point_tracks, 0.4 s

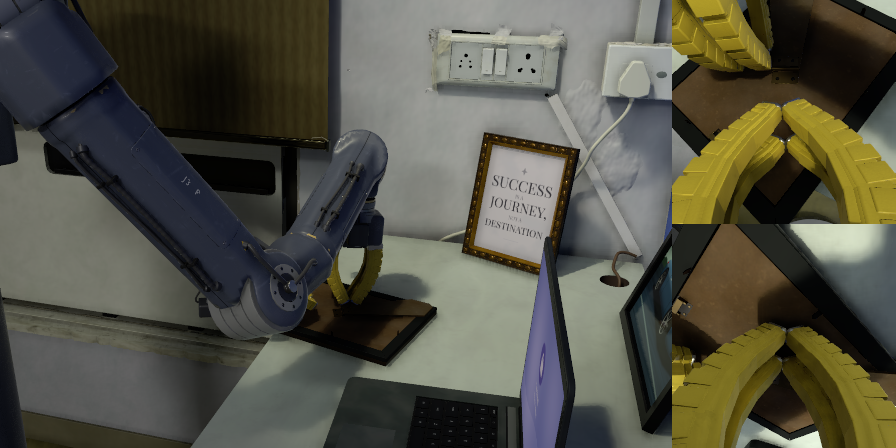R 20 128 1224, -8 97 25, 99 4 16, 0. L -49 138 1176, 73 55 41, 25 34 -91, 0. Camera 571, 1 -94 -35
0: (352.5, 230.3, 1.194)
1: (340.8, 298.3, 1.223)
2: (352.4, 298.5, 1.226)
10: (247.5, 269.4, 1.127)
11: (306.1, 310.6, 1.167)
12: (303.5, 305.1, 1.185)

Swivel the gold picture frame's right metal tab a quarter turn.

0: (352.6, 231.6, 1.199)
1: (343.0, 298.6, 1.232)
2: (354.5, 298.3, 1.235)
10: (247.0, 281.0, 1.135)
11: (304.9, 321.9, 1.175)
12: (302.3, 316.2, 1.193)
